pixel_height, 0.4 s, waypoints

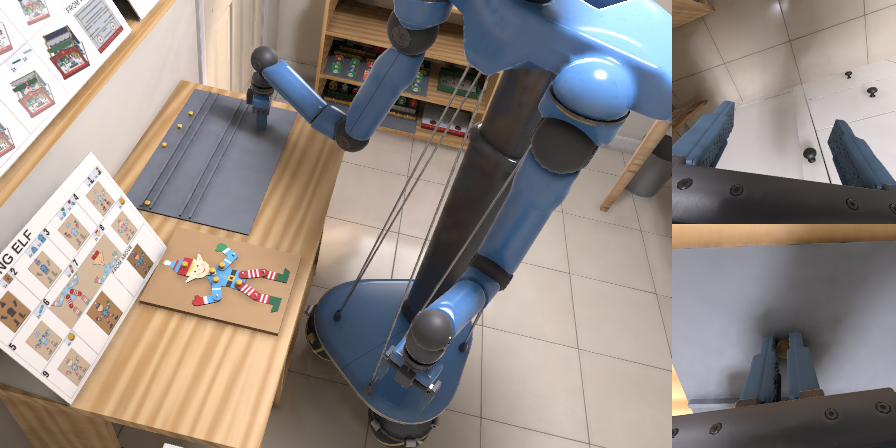R -79 1101 1384, 0 100 0, -4 0 -100, 13. L 291 1093 549, -2 100 -2, 77 0 -63, 94. Base. Camera 1120, 10 74 67, 99 -13 0

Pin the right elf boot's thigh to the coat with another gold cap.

R261122024500500501487 L402386028 B500500500
